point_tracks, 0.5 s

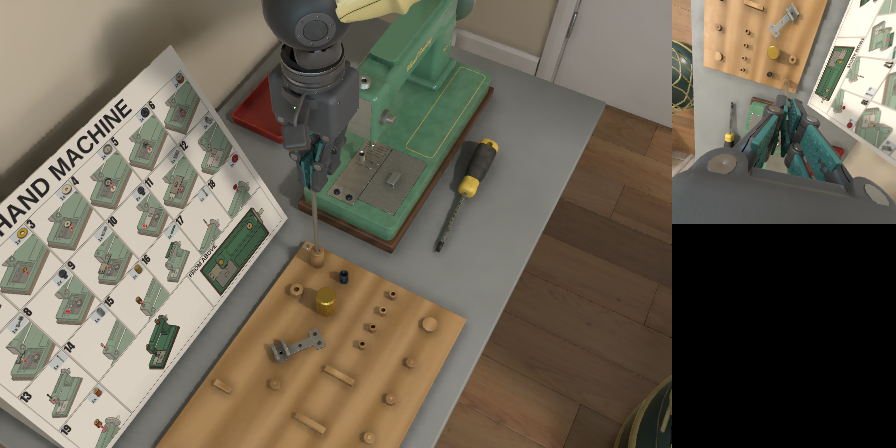R -20 -69 820, 2 58 82, -86 -40 30, 5. Base. Camera 840, -1 -57 -82
0: (313.6, 89.9, 0.723)
1: (327.0, 168.7, 0.817)
2: (309.1, 160.8, 0.824)
base: (0.000, 0.000, 0.000)

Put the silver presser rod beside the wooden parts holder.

0: (314.1, 99.2, 0.733)
1: (325.5, 175.3, 0.827)
2: (311.2, 168.9, 0.834)
